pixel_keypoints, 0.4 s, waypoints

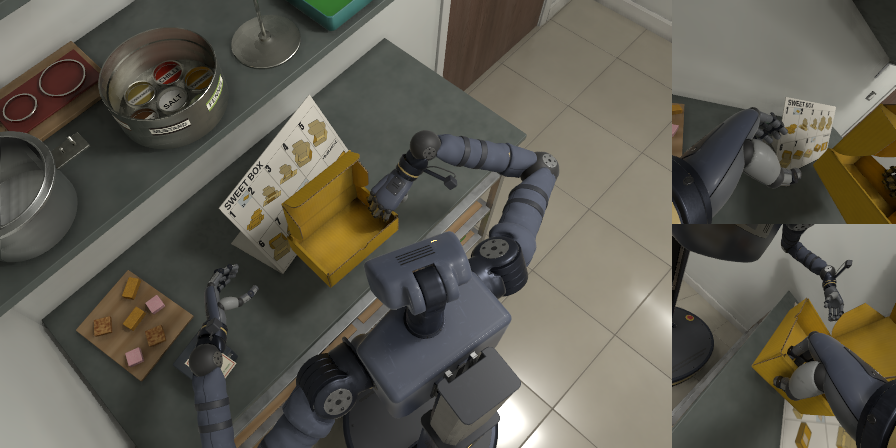R 131 -25 1524, -11 43 90, -66 64 -39, 3, tips 15 36 124, 21 54 125, 2 53 124, -13 53 121, -28 52 109. L -225 135 1428, 67 -45 59, 70 65 -30, 57, tips 15 -11 125, 21 -83 125, 4 -83 125, -13 -83 122, -27 -86 109. Base. Camera 2392, -9 -45 -89

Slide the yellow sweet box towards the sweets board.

R559451500551481499547488501t500538481i498476487m503488493r501497499l501499500 L367622500416596501398567499t500500500i500500500m500500500r500500500 B500500457
